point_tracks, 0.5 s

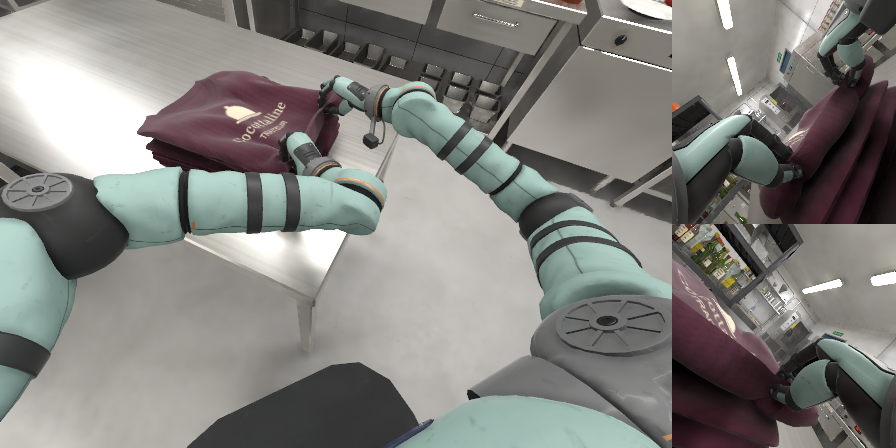R -22 -252 594, -55 8 83, -57 -76 -30, 2, tips 13 35 103, 17 49 105, 4 49 104. L -82 -121 505, -43 -1 90, 41 89 21, 2, tips 14 -28 105, 18 -42 105, 4 -42 105. Base. Head -24 46. Camera 462, 8 -54 -84
0: (359.3, 78.0, 0.495)
1: (327.5, 111.3, 0.597)
2: (321.7, 102.4, 0.591)
3: (0.013, 0.035, 0.103)
4: (0.017, 0.049, 0.105)
5: (0.004, 0.049, 0.104)
10: (313.7, 140.3, 0.396)
11: (292.8, 162.9, 0.507)
12: (287.6, 151.9, 0.502)
13: (0.014, -0.028, 0.105)
14: (0.018, -0.042, 0.105)
15: (0.004, -0.042, 0.105)
base: (0.000, 0.000, 0.000)
head: (-0.420, 0.803)

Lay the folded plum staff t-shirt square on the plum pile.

0: (364.1, 85.0, 0.506)
1: (331.2, 115.9, 0.608)
2: (326.0, 107.9, 0.601)
3: (0.015, 0.047, 0.097)
4: (0.017, 0.038, 0.100)
5: (0.004, 0.045, 0.102)
10: (321.8, 150.2, 0.405)
11: (299.6, 168.7, 0.516)
12: (295.2, 158.6, 0.512)
13: (0.014, -0.050, 0.096)
14: (0.016, -0.027, 0.099)
15: (0.004, -0.036, 0.102)
head: (-0.418, 0.803)
